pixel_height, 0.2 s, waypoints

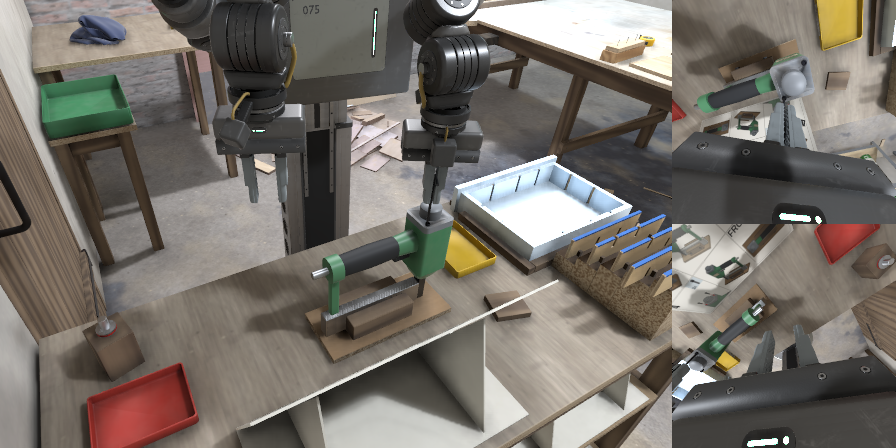R -93 359 532, 0 100 0, -100 0 -6, 28. L 156 414 608, 0 100 0, 100 0 -6, 3. Base. Camera 687, 0 61 79, 100 -1 0

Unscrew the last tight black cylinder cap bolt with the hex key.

R267191327 L432194273500564500497 B500500500
